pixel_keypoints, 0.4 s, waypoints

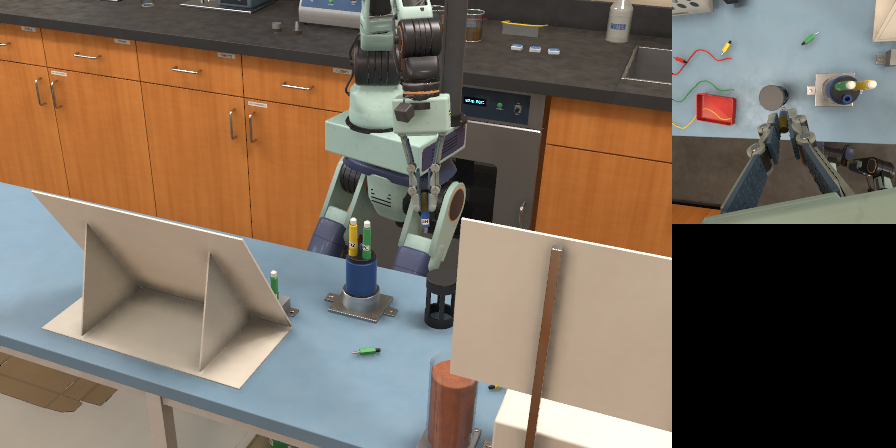R 158 -44 1470, 6 96 26, -98 1 20, 12. Camera 1691, -1 -88 -48

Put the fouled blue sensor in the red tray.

R655401503676498480666502474
